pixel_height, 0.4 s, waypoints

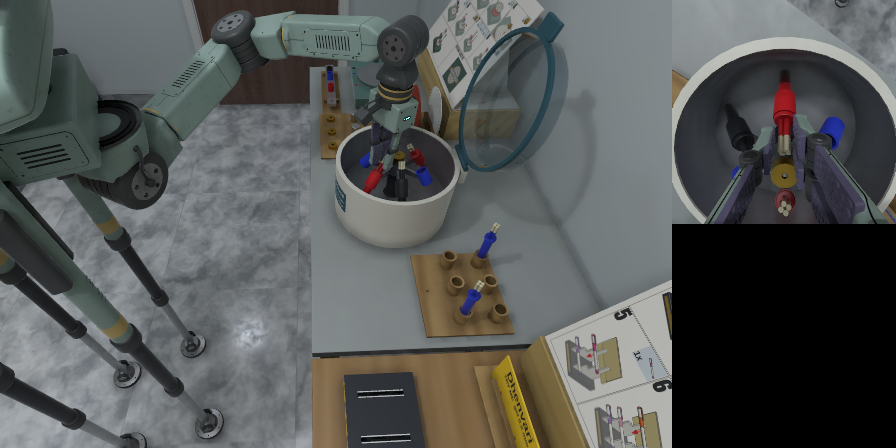R 109 553 647, -3 100 -4, -58 2 82, 17. Base. Camera 732, 1 77 64, 100 -1 0

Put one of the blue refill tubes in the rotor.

R396149214502497498510
